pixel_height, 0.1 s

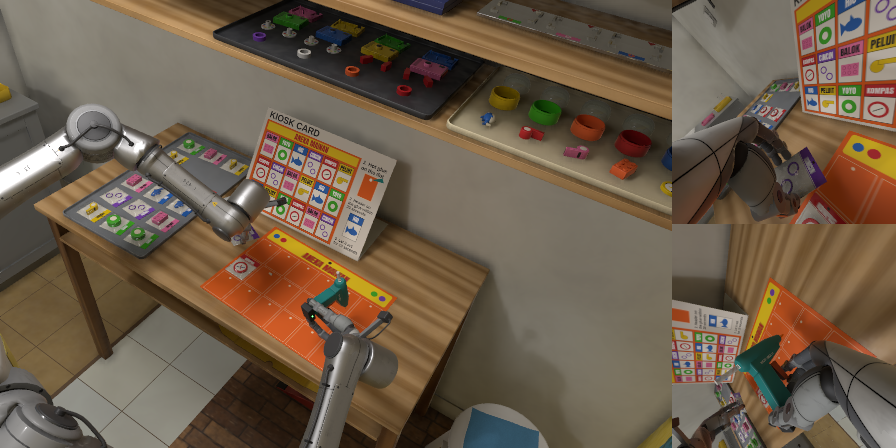R 45 935 739, -72 -5 69, 29 88 36, 43, tips 14 26 137, 28 106 137, 8 65 129, -15 65 127. L -168 976 1009, 0 100 3, 53 2 -84, 46, tips 13 -18 134, 26 -80 136, 7 -81 135, -11 -44 68. Base. Camera 1063, 6 68 74, 100 -9 0

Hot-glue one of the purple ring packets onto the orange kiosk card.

R316306128500500500485t508542486i500500500m498484492r503485493 L247243086499481501485t501496500i500501499m500502499r500500500 B500500500
